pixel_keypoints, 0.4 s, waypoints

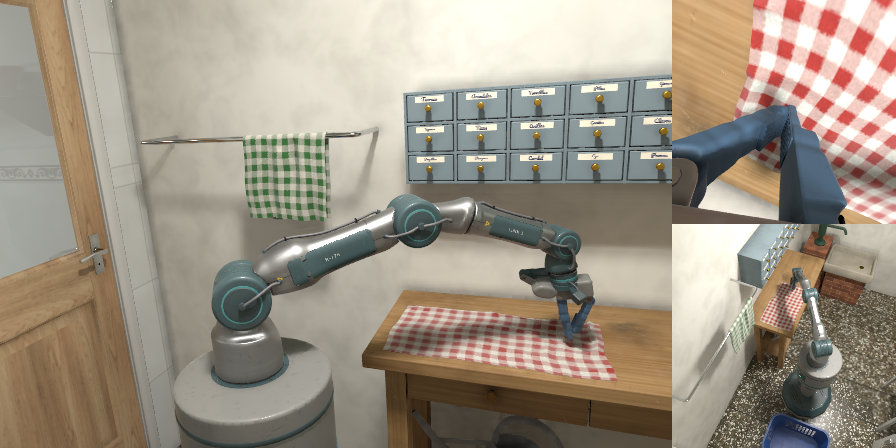R 597 273 1257, 25 93 27, -94 17 31, 0. Camera 1509, -7 -97 -25

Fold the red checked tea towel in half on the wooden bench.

R705556479721620480698625478
